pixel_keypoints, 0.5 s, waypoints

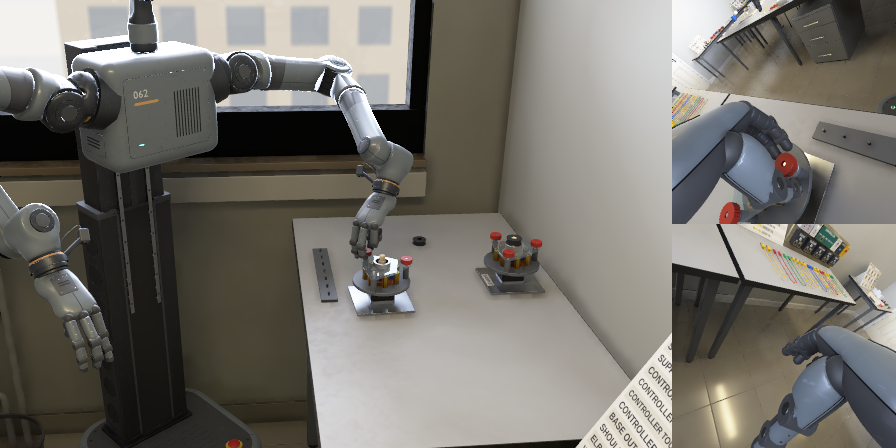R -440 210 1316, -1 92 40, 71 29 -64, 96, tips 17 -13 122, 29 106 123, 6 107 125, -18 107 121. L 71 59 1788, -2 91 41, 48 -35 80, 34, tips 17 -21 123, 26 -72 125, 6 -72 125, -13 -40 66. Base. Camera 883, 1 -92 -40

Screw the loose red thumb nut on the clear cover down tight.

R241587500t500500500i500500500 L529466499525529500530543497t500500500i500500500m500500500r500500500 B500500500
